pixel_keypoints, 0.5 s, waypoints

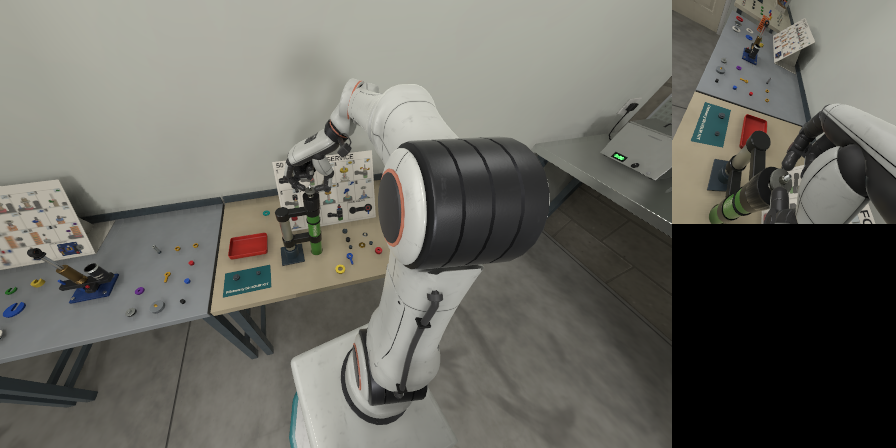R -82 -104 701, 0 67 74, -98 -14 12, 14, tips 24 40 155, 25 87 157, 9 62 93, -14 59 83, -31 58 75. Base. Head -23 48. Camera 1521, 0 -67 -74

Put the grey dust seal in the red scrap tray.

R467375447474432454468431452t501504498i500496498m500499500r500500500l501500500 B500500500
